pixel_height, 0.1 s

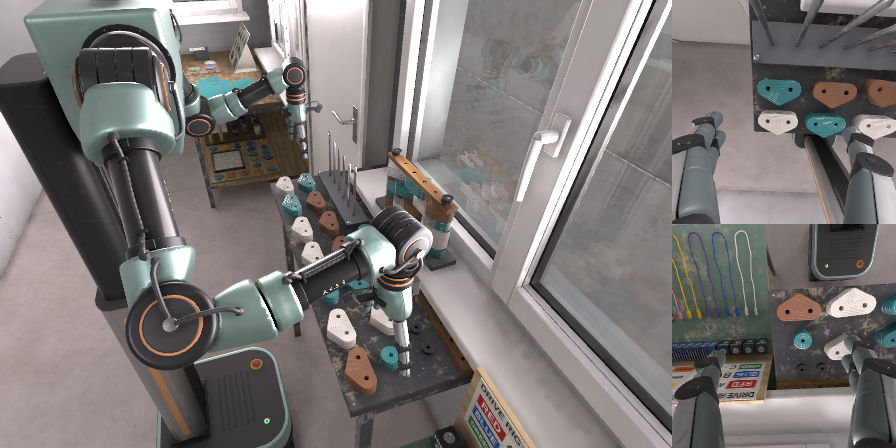R 91 607 437, 0 100 0, -31 0 95, 126, tips 0 -75 146, 12 74 147, -12 74 147. L -123 606 1173, 0 100 0, 31 0 -95, 126, tips 0 75 145, 12 -74 147, -12 -74 147. Base. Camera 782, 0 62 78, 100 0 0

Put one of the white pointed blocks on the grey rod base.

R386334175500500500500 L298144176500500500500
